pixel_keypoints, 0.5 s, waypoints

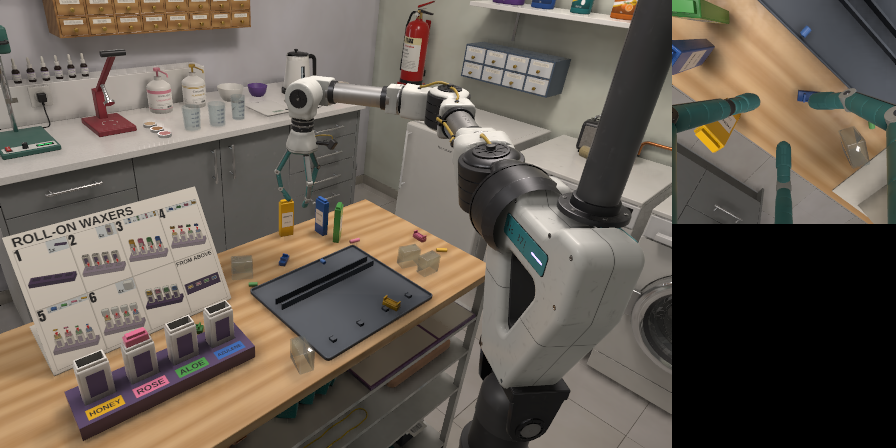R -100 -71 1373, -6 87 49, -60 36 -71, 52, tips 0 -32 200, 28 16 199, -28 16 199. Base. Camera 811, 6 -87 -49

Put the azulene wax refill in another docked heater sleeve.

R488388591496439584475448591t500500500i500500500m500500500 B500500500
